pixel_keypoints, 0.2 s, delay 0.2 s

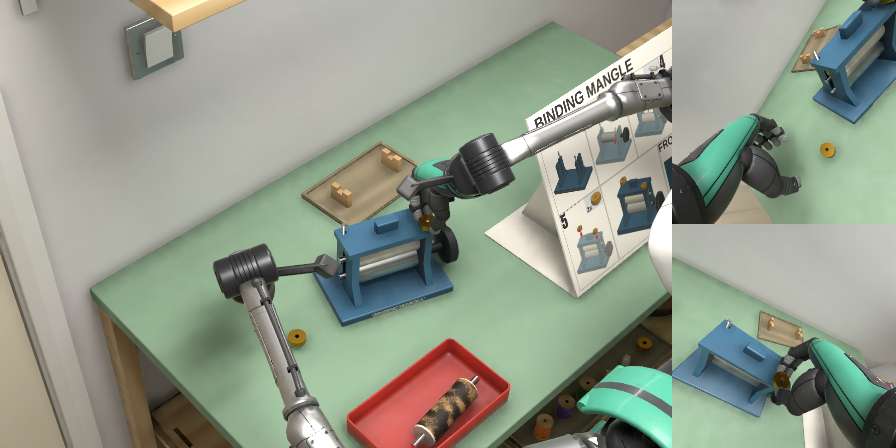R 137 -4 1456, -2 71 71, -37 -66 65, 18, tips 12 31 123, 23 64 124, 7 64 124, -10 43 56, -22 42 51. L -110 122 1394, -1 71 70, 14 69 -71, 56, tips 15 -11 124, 21 -82 126, 4 -82 125, -13 -83 121, -28 -85 109. Base. Camera 1967, 1 -71 -70

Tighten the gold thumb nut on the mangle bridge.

R597402500593501503587486497t513535483i498485495m498485493r500500500l500500500 L418539500425655501420599499t500500500i500500500m500500500r500500500l500500500 B500500500
